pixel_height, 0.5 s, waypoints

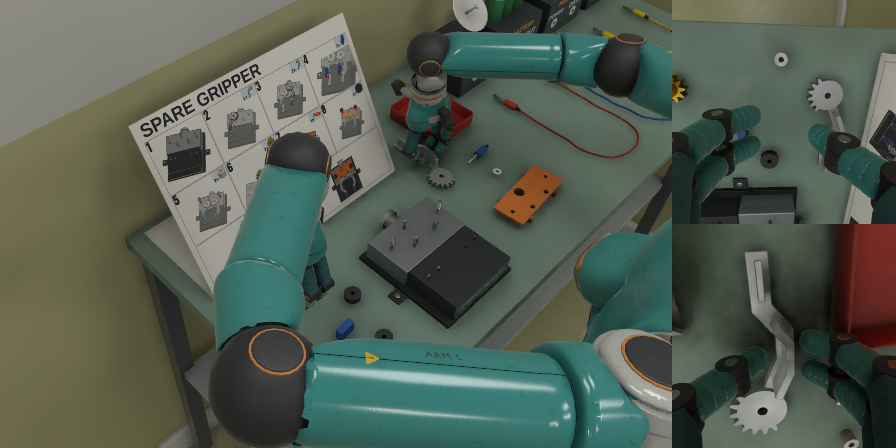R 196 888 962, 12 99 11, 70 -17 69, 22, tips 0 -21 146, 12 19 146, -12 19 147. L -35 778 573, -4 100 4, -69 -6 72, 32, tips 0 25 145, 12 -23 147, -12 -23 147. Base. Camera 915, 2 75 66, 100 -3 0

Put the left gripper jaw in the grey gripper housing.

R426150027500500500490t500505500i500497500m500496500 L292282137500500500501t500500500i500500500m500500500 B500500500
